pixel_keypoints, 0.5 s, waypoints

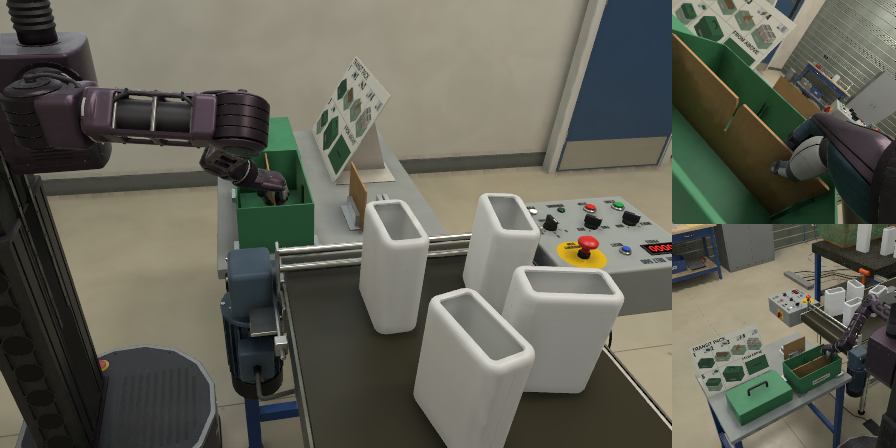R -146 -50 1193, 8 73 68, 90 -34 26, 2, tips 12 31 105, 18 45 106, 4 45 105, -10 39 102, -23 41 92. Base. Camera 621, 3 -84 -54

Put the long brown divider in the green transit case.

R429406501431471499444464502t500491499i500510499m500509500r500513501l500511500 B500500500
